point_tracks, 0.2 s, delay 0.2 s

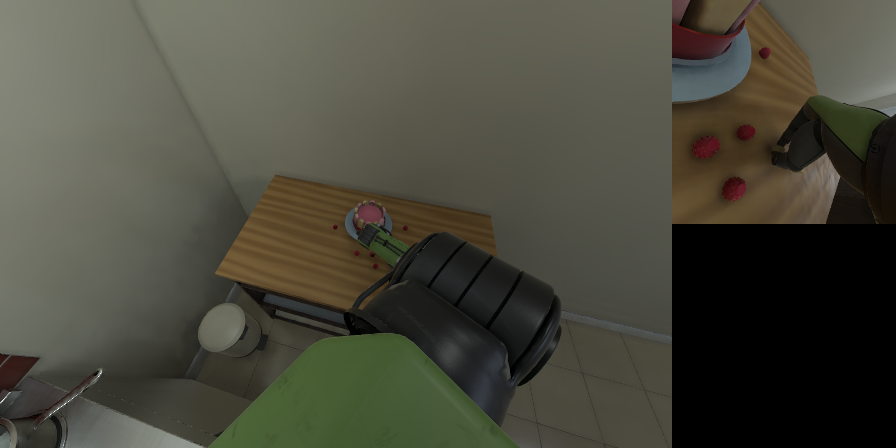R 235 152 856, 20 82 54, 88 -39 27, 7, tips 16 26 125, 17 54 126, 6 44 68, -10 41 60. Base. Camera 1689, 0 -58 -82
0: (394.7, 238.2, 0.792)
1: (393.4, 264.3, 0.853)
2: (399.2, 261.2, 0.860)
3: (0.016, 0.026, 0.125)
4: (0.017, 0.054, 0.126)
5: (0.006, 0.044, 0.068)
6: (-0.010, 0.041, 0.060)
base: (0.000, 0.000, 0.000)

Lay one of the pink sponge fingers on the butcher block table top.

0: (397.4, 223.9, 0.740)
1: (392.1, 246.4, 0.828)
2: (400.1, 242.3, 0.833)
3: (0.015, 0.027, 0.125)
4: (0.014, 0.067, 0.125)
5: (0.006, 0.044, 0.072)
6: (-0.010, 0.040, 0.065)
